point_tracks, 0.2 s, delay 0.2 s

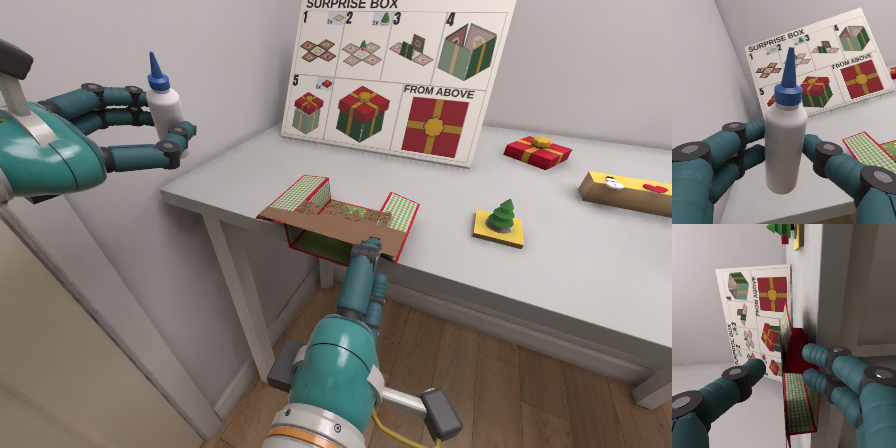R 35 45 290, 30 -56 77, 0 81 59, 30, tips 0 -24 145, 12 23 147, -12 23 146. L -186 -112 310, 42 -49 77, 84 53 -12, 25, tips 0 22 145, 12 -20 147, -12 -21 146. Base. Head 0 38. Camera 252, 0 -79 -62
0: (334.0, 383.9, 0.198)
1: (370.9, 248.5, 0.276)
2: (367.3, 283.2, 0.305)
3: (0.000, -0.024, 0.145)
4: (0.012, 0.023, 0.147)
5: (-0.012, 0.023, 0.146)
10: (28.9, 152.9, 0.218)
11: (181.3, 130.5, 0.307)
12: (149.9, 110.5, 0.313)
13: (0.000, 0.022, 0.145)
14: (0.012, -0.020, 0.147)
15: (-0.012, -0.021, 0.146)
base: (0.000, 0.000, 0.000)
head: (-0.001, 0.663)

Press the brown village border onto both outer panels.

0: (342.8, 389.9, 0.198)
1: (377.1, 250.4, 0.273)
2: (372.9, 284.2, 0.304)
3: (0.000, -0.025, 0.145)
10: (28.9, 152.8, 0.218)
11: (176.1, 127.1, 0.308)
12: (155.0, 113.7, 0.312)
13: (0.000, 0.016, 0.144)
14: (0.012, -0.014, 0.145)
15: (-0.012, -0.018, 0.145)
